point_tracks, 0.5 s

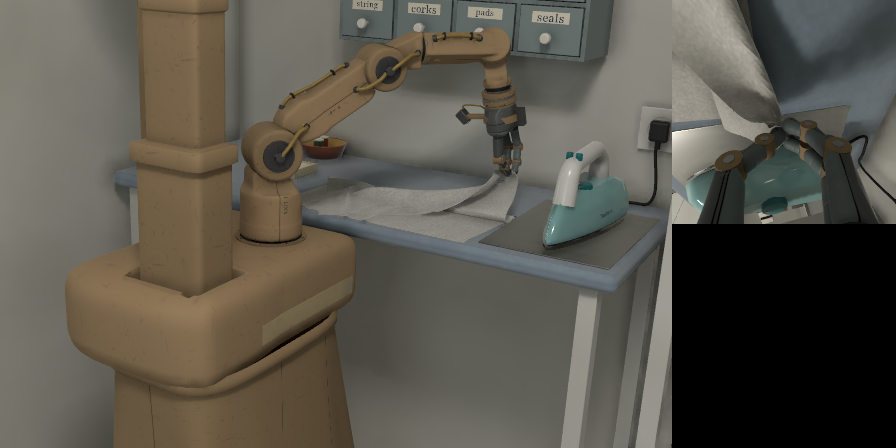R 317 -101 1660, 19 91 37, 53 -41 74, 0, tips 0 -5 120, 10 5 122, -10 5 122. Camera 472, 3 -95 -30
0: (499.3, 105.5, 1.616)
1: (505.1, 170.1, 1.653)
2: (509.3, 166.1, 1.668)
3: (0.000, -0.005, 0.120)
4: (0.010, 0.005, 0.122)
5: (-0.010, 0.005, 0.122)

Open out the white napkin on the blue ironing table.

0: (501.6, 121.7, 1.683)
1: (520.2, 175.3, 1.737)
2: (527.0, 169.0, 1.744)
3: (0.000, -0.001, 0.118)
4: (0.010, 0.003, 0.121)
5: (-0.010, 0.001, 0.120)
